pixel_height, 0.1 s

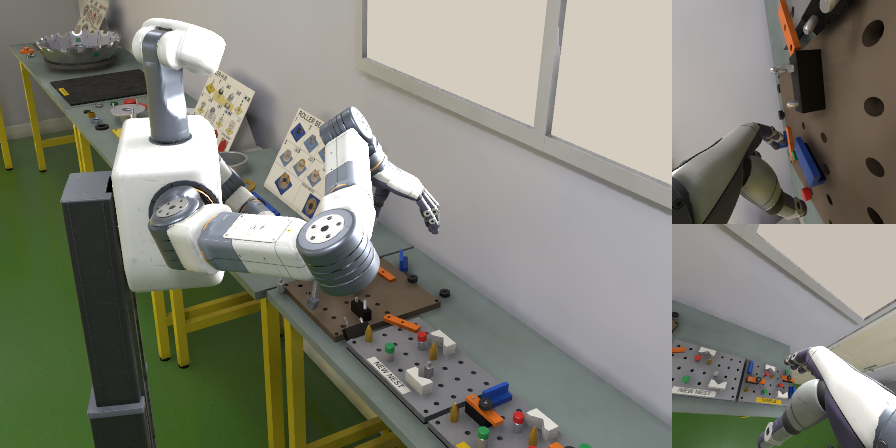R 115 672 1345, 0 100 0, 99 0 16, 96, tips 15 -12 123, 21 106 124, 4 106 125, -13 107 122, -28 104 102. L 24 1075 1859, 2 58 81, -100 1 1, 83, tips 15 3 124, 24 -96 126, 6 -96 125, -10 -40 66, -22 -39 60. Base. Camera 1126, 0 44 90, 100 1 0

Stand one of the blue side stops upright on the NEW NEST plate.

R399224454 L347275048501500500500t500500500i500500500m500500500r500500499l500500500 B500500500
